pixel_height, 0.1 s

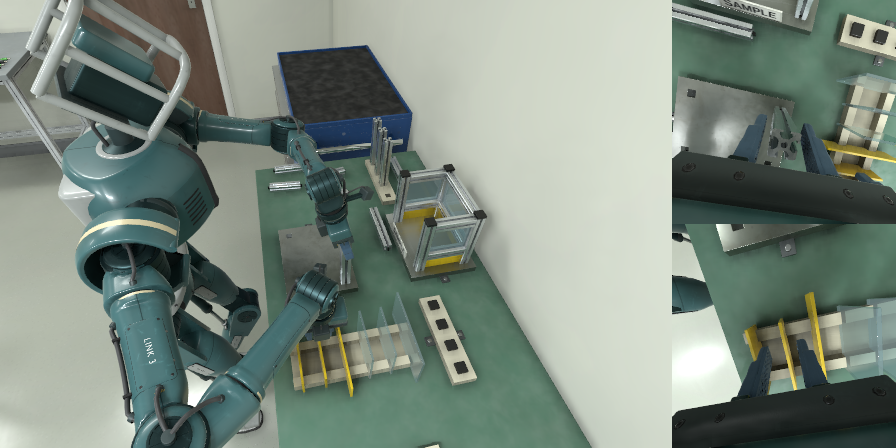R -38 760 392, -3 99 14, 98 0 20, 32. L 25 695 584, 24 97 5, 20 0 -98, 43. Base. Camera 857, 0 73 69, 100 0 0

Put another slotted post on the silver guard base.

R318332097 L346244169 B500500500
